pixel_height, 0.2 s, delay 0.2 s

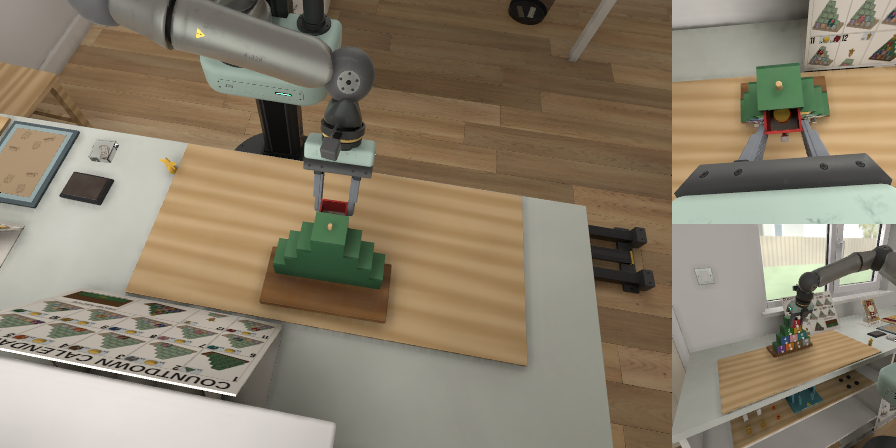R 9 632 360, -7 88 -47, -99 0 15, 47. Base. Camera 819, 2 89 46, 100 -2 0

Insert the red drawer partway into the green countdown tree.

R333210186502501500498 B500500500
